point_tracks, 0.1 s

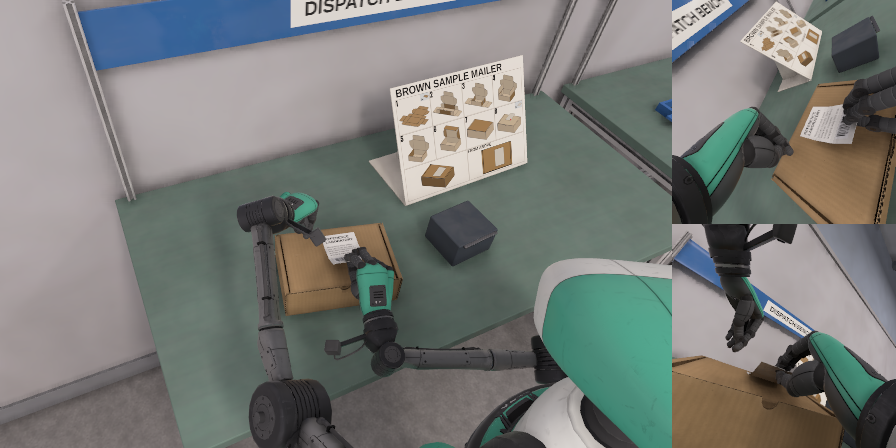R 32 77 1068, -32 -39 87, 12 -92 -37, 0, tips 15 43 122, 23 53 124, 7 55 126, -10 43 56, -22 42 51. L -63 18 1092, 2 55 84, -47 74 -48, 0, tips 11 -54 120, 19 -41 121, 2 -54 127, -13 -51 122, -28 -53 109. Base. Camera 1834, 7 -67 -74
0: (372.2, 289.0, 0.964)
1: (349.8, 264.5, 1.072)
2: (351.1, 255.9, 1.065)
3: (0.015, 0.043, 0.122)
4: (0.023, 0.053, 0.124)
5: (0.007, 0.055, 0.126)
6: (-0.010, 0.043, 0.056)
7: (-0.022, 0.042, 0.051)
10: (301.1, 198.4, 0.991)
11: (302.7, 235.1, 1.087)
12: (307.5, 228.1, 1.096)
13: (0.011, -0.054, 0.120)
14: (0.019, -0.041, 0.121)
15: (0.002, -0.054, 0.127)
16: (-0.013, -0.051, 0.122)
17: (-0.028, -0.053, 0.109)
base: (0.000, 0.000, 0.000)

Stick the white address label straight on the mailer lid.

0: (372.2, 289.1, 0.964)
1: (349.8, 264.5, 1.072)
2: (351.0, 255.9, 1.065)
3: (0.016, 0.054, 0.118)
4: (0.022, 0.046, 0.121)
5: (0.007, 0.051, 0.124)
10: (307.0, 197.2, 0.995)
11: (307.5, 234.9, 1.089)
12: (311.9, 227.8, 1.099)
13: (0.018, -0.070, 0.111)
14: (0.020, -0.036, 0.119)
15: (0.005, -0.043, 0.121)
17: (-0.028, -0.054, 0.109)
